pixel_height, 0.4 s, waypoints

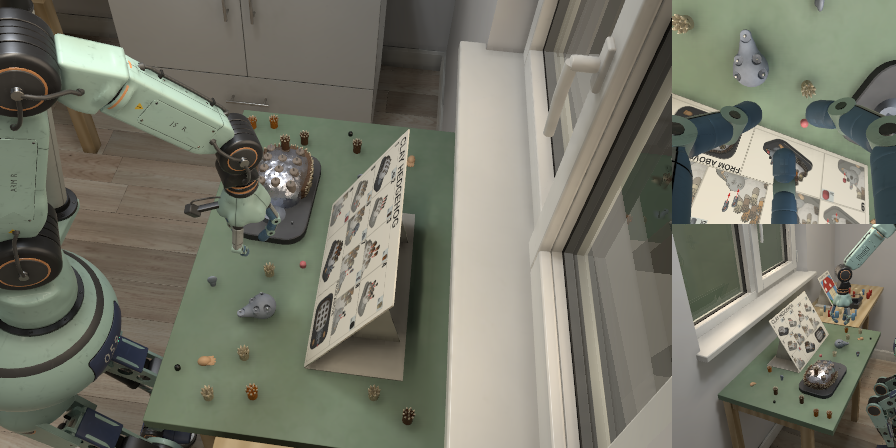R -143 1018 782, 0 100 1, 21 -1 98, 36, tips 0 -26 147, 23 13 147, -22 13 146. Base. Camera 1210, 2 78 63, 100 -2 0

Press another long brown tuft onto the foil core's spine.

R242260190498500500499t500500500i499500500m499501500 B500500500
